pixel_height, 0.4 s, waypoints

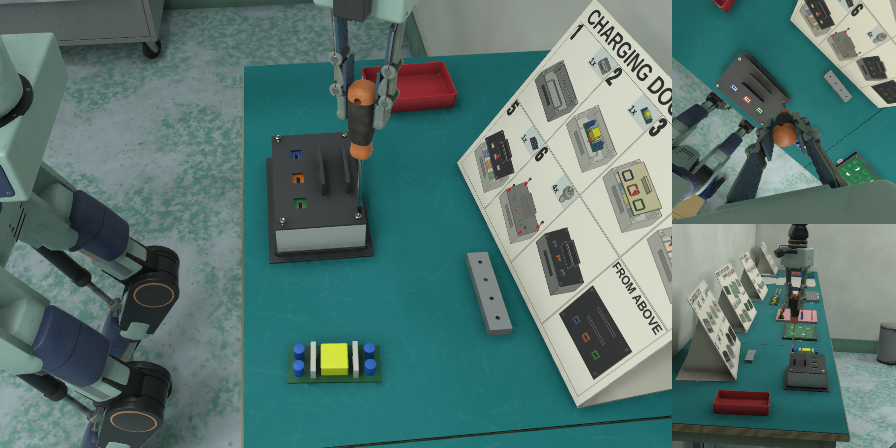R 32 446 593, 0 100 -1, 91 0 -41, 31. Base. Camera 687, 0 74 68, 100 0 0

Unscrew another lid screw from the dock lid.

R366103243501609499470 B500500500
